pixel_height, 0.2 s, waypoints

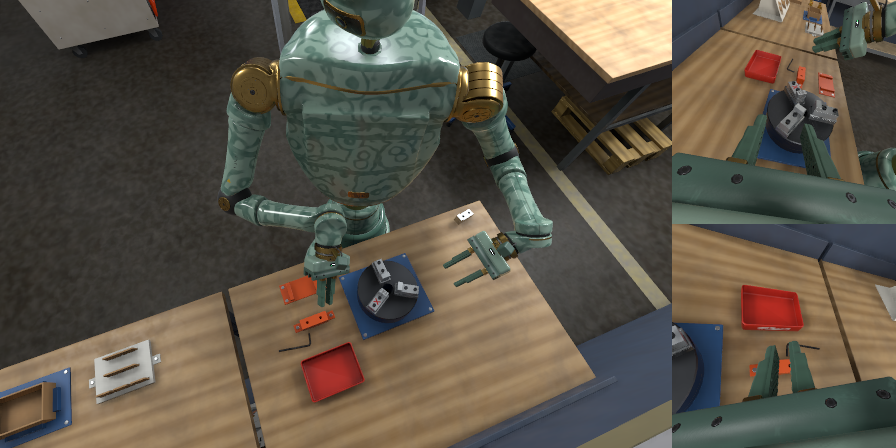R -36 872 216, -7 64 -76, -80 -49 -34, 14. L 294 833 274, -80 49 -33, -38 1 93, 42. Base. Camera 1029, -1 89 45, 100 1 0

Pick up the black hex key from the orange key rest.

R323300159502513485506 L452273197500500500499 B500500500
